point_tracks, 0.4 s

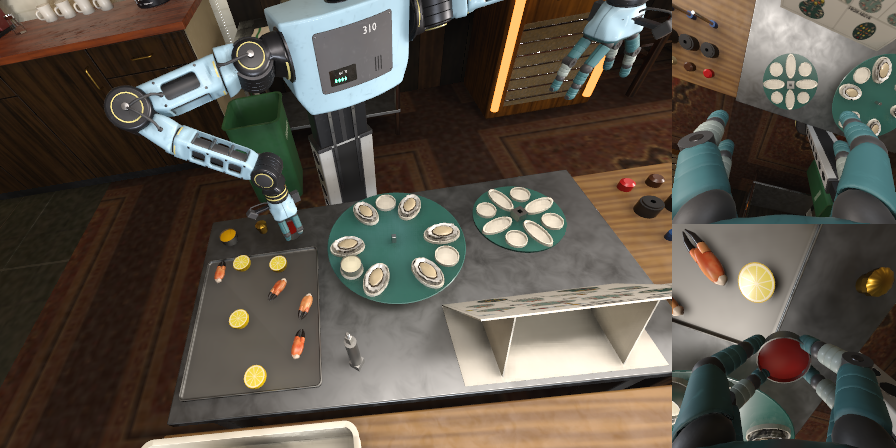R -131 12 957, 15 62 77, -44 -66 62, 33, tips 19 -27 130, 19 23 130, -19 26 130, -19 -22 130. L 504 -290 656, 15 62 77, -91 39 -14, 112, tips 19 66 131, 19 -66 131, -19 -66 131, -19 66 131. Base. Camera 824, -15 -63 -77
0: (278.2, 198.8, 0.865)
1: (293.1, 233.3, 0.940)
2: (286.6, 221.1, 0.973)
3: (0.019, -0.027, 0.130)
4: (0.019, 0.023, 0.130)
5: (-0.019, 0.026, 0.130)
6: (-0.019, -0.022, 0.130)
10: (620.6, 8.7, 0.564)
11: (562.6, 87.7, 0.647)
12: (616.0, 65.8, 0.665)
13: (0.019, 0.066, 0.131)
14: (0.019, -0.066, 0.131)
15: (-0.019, -0.066, 0.131)
16: (-0.019, 0.066, 0.131)
base: (0.000, 0.000, 0.000)

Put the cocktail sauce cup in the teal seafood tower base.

0: (302.4, 194.2, 0.823)
1: (314.1, 229.3, 0.903)
2: (310.6, 219.5, 0.927)
3: (0.018, -0.015, 0.127)
4: (0.019, 0.011, 0.126)
5: (-0.019, 0.009, 0.125)
6: (-0.019, -0.010, 0.126)
10: (620.6, 8.6, 0.564)
11: (562.6, 87.5, 0.647)
12: (615.9, 65.7, 0.666)
